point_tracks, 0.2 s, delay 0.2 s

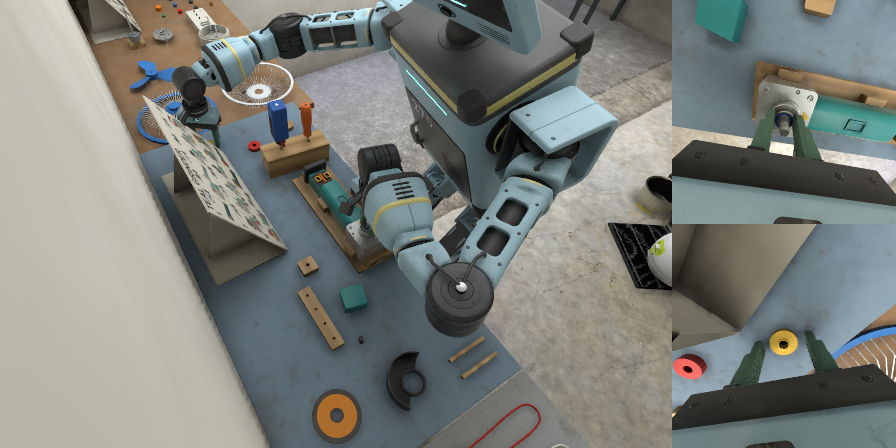R -400 -253 1222, -3 59 81, -100 -8 3, 56. L 79 2 946, -3 59 81, -50 -71 50, 26. Base. Camera 861, 3 -59 -81
0: (196.3, 109.6, 1.125)
1: (218.3, 142.3, 1.221)
2: (194.2, 140.4, 1.223)
10: (372.9, 191.2, 0.849)
11: (362.6, 217.2, 0.957)
12: (372.9, 230.8, 0.934)
base: (0.000, 0.000, 0.000)

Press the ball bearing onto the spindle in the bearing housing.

0: (196.3, 109.6, 1.125)
1: (217.0, 142.2, 1.221)
2: (195.5, 140.5, 1.223)
10: (372.8, 191.2, 0.849)
11: (360.9, 215.1, 0.961)
12: (374.6, 233.1, 0.930)
